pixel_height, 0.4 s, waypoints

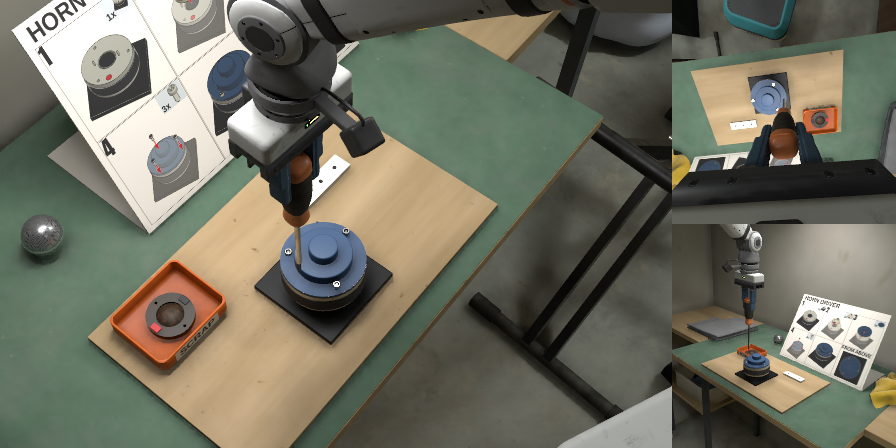R -35 734 517, 0 100 0, -66 0 -75, 29. Camera 1014, 1 84 54, 100 -1 0

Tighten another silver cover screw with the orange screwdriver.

R320183280500392500471
